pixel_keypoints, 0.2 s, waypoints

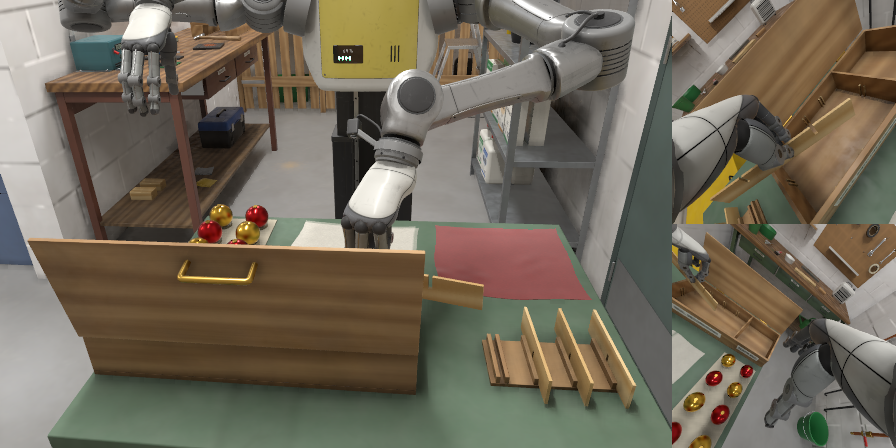R -294 -218 894, 3 88 47, -11 47 -87, 104, tips 9 -10 133, 25 112 135, 7 113 135, -11 113 131. L 43 60 732, 3 88 47, 48 -43 77, 0, tips 17 -44 133, 24 -58 136, 6 -57 134, -11 -46 60. Base. Camera 539, -3 -88 -47

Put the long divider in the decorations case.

R314198500342296500313324500 L501448504506558504501570503t501463480i496522489m499517489r500501501 B500500500
